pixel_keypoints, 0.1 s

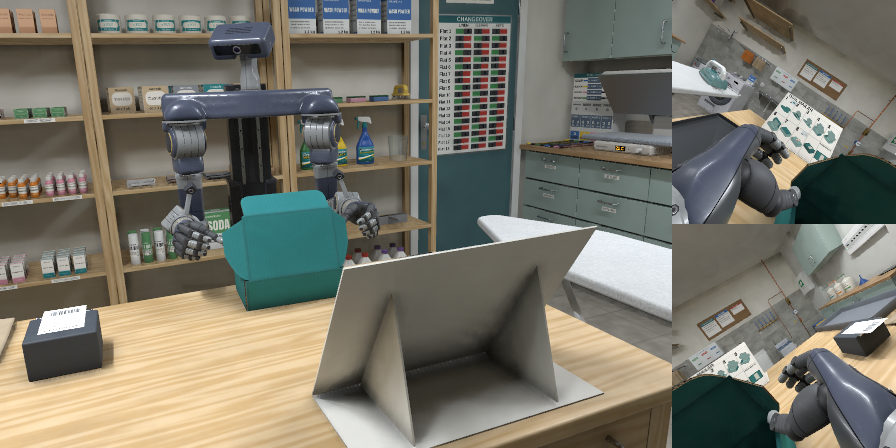R -283 39 1259, 87 28 -40, -42 1 -91, 40, tips 15 19 124, 21 74 125, 4 74 125, -13 75 122, -27 77 109. L 39 1 1362, -41 44 -80, -85 13 50, 40, tips 15 -19 124, 21 -75 125, 4 -74 125, -12 -75 121, -28 -77 110. Base. Camera 1347, -3 -97 -25

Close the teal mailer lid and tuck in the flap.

R345502486391524486378526490t500504500i500498500m500499500r500494500l500494500 L529472481500505479519500481t500496500i500501500m500501500r500505500l500505500 B500500500
